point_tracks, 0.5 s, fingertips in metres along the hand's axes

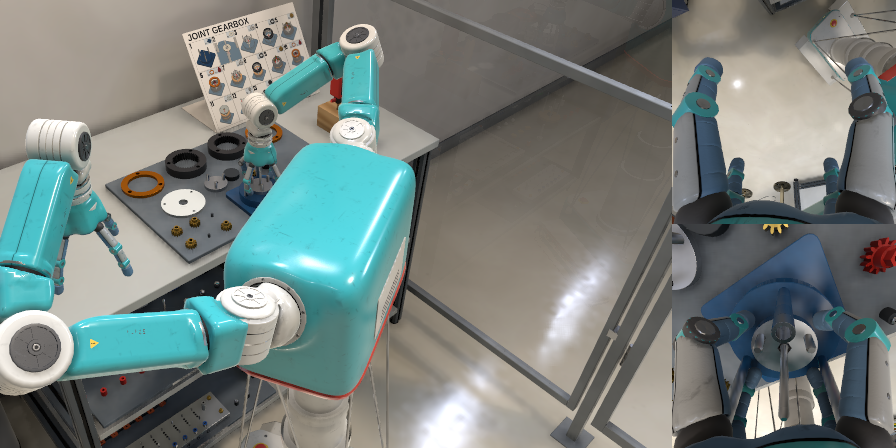R -196 -107 1719, -6 77 64, 85 38 -37, 72, tips 0 -43 123, 42 0 123, 0 43 123, -42 0 123. L -397 53 1057, -6 77 64, 33 -59 74, 126, tips 0 73 123, 73 0 123, 0 -73 123, -73 0 123. Base. Camera 1947, 6 -77 -64
0: (259.1, 142.8, 1.642)
1: (245.3, 175.7, 1.735)
2: (274.0, 188.2, 1.702)
3 thumb: (0.000, -0.043, 0.123)
4 index: (0.042, 0.000, 0.123)
5 middle: (0.000, 0.043, 0.123)
6 ring: (-0.042, 0.000, 0.123)
10: (71.6, 196.9, 0.980)
11: (112.5, 229.1, 1.111)
12: (57.0, 286.7, 1.003)
13 thumb: (0.000, 0.073, 0.123)
14 index: (0.073, 0.000, 0.123)
15 middle: (0.000, -0.073, 0.123)
16 ring: (-0.073, 0.000, 0.123)
base: (0.000, 0.000, 0.000)

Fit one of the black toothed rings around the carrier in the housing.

0: (252.1, 111.6, 1.595)
1: (234.2, 145.5, 1.693)
2: (272.6, 160.9, 1.651)
3 thumb: (0.000, -0.060, 0.124)
4 index: (0.059, 0.000, 0.124)
5 middle: (0.000, 0.059, 0.123)
6 ring: (-0.059, 0.000, 0.123)
10: (71.7, 197.0, 0.980)
11: (112.6, 229.1, 1.110)
12: (57.1, 286.8, 1.003)
